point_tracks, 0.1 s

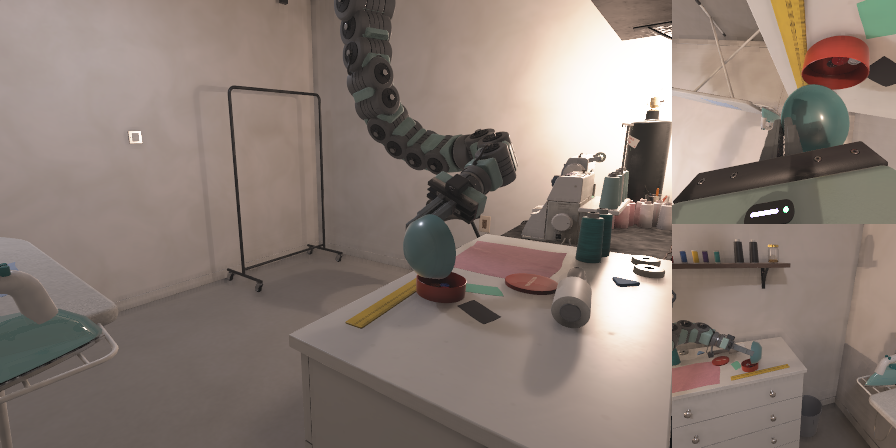R 152 9 742, -77 54 -35, 63 53 -56, 5. Base. Camera 296, -2 -98 -22
0: (454.7, 195.7, 0.785)
1: (409.1, 224.0, 0.749)
2: (418.9, 231.1, 0.735)
base: (0.000, 0.000, 0.000)

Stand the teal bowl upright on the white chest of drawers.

0: (449.6, 185.1, 0.758)
1: (408.0, 225.2, 0.732)
2: (416.4, 229.8, 0.720)
